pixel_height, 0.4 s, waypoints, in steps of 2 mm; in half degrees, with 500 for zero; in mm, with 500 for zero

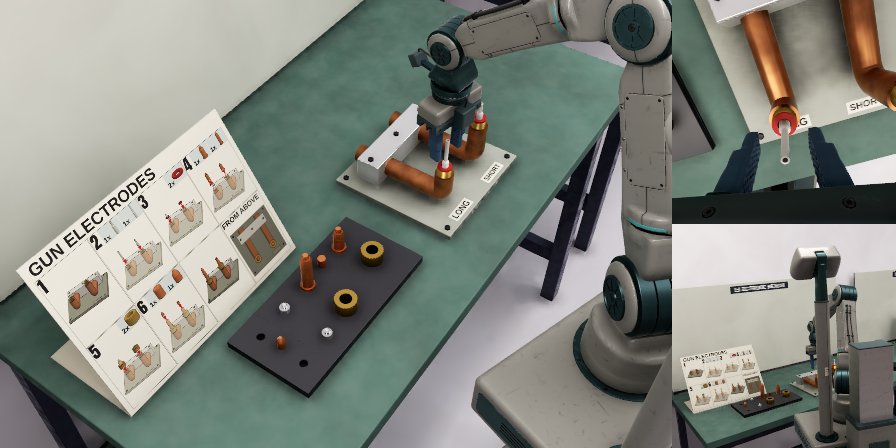R 166 1009 1073, 0 100 0, 75 0 66, 42. Camera 1979, -2 75 66, 100 3 0

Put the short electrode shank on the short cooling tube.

R423136509500500500500
